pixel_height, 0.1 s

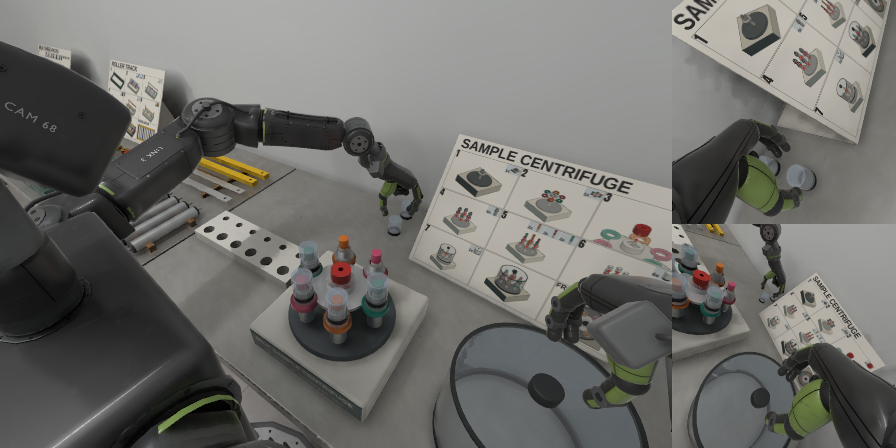R 231 307 162, 0 100 0, 12 0 99, 49, tips 15 15 124, 23 79 126, 6 79 125, -10 40 66, -21 39 60. L 143 475 646, 0 100 0, -99 0 -14, 48, tips 15 -15 124, 24 -79 125, 6 -79 125, -10 -40 66, -22 -40 59. Base. Camera 550, -2 62 78, 100 3 0

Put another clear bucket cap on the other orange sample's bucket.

R578360243500500500499t500499500m500500500r500500499l500500499 L397211069500500500499t500500500m500499500r500500499l500500500 B500500500
